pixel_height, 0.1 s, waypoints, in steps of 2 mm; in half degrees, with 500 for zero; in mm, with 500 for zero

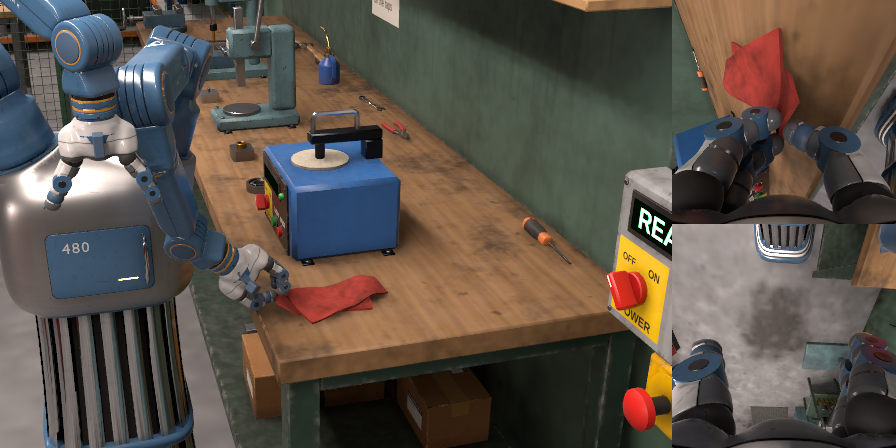R -337 474 1217, 0 100 0, 96 0 27, 115, tips 0 -72 116, 15 70 117, -15 70 117. L -120 791 1520, 66 67 34, -60 74 -29, 0, tips 0 11 112, 15 -11 114, -16 -11 114. Camera 1682, 0 40 92, 100 0 0

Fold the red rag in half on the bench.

R102192604 L269291443500500500500t500500500i500501499m500501499
